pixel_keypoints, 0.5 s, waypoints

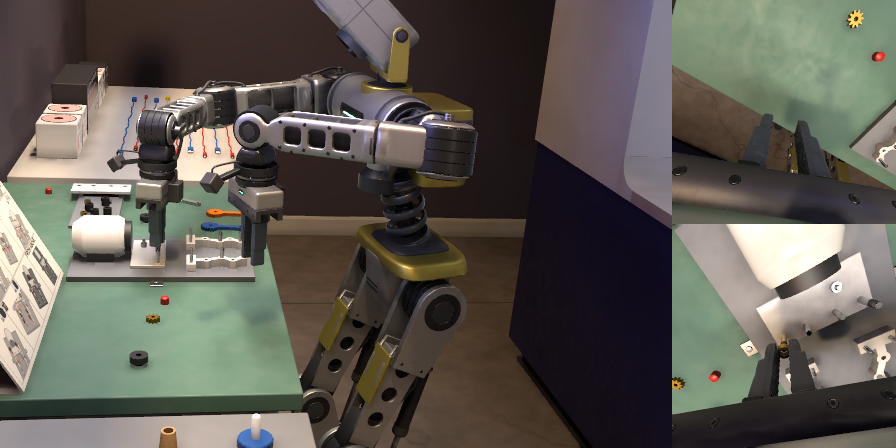R -332 26 1609, -7 94 33, 9 -32 94, 12. L -134 48 1397, -7 94 33, -48 -32 81, 26. Base. Camera 1547, 7 -94 -33

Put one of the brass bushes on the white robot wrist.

R322432501320527505323521498 L419437500 B500500500
